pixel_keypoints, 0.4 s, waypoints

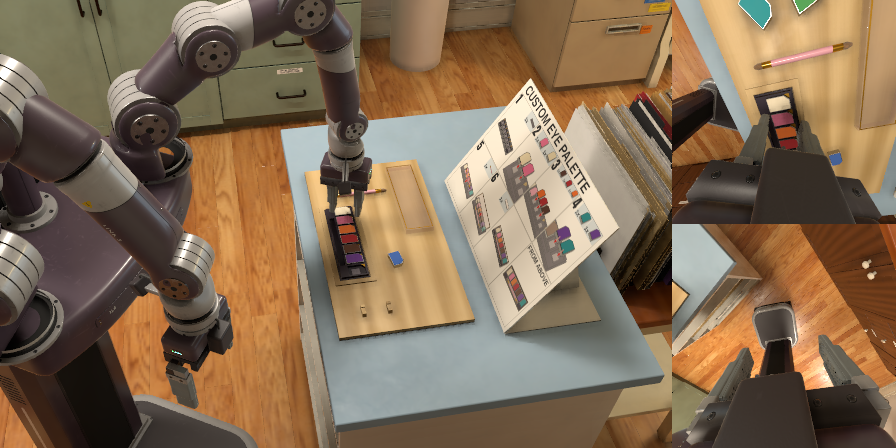R -185 204 1055, -1 69 73, -36 68 -64, 94. L 20 -36 1542, 0 70 72, 97 16 -16, 42. Base. Camera 1153, 0 -69 -73

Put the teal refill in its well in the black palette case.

R358638500 L498347559508421551487402561 B500500500
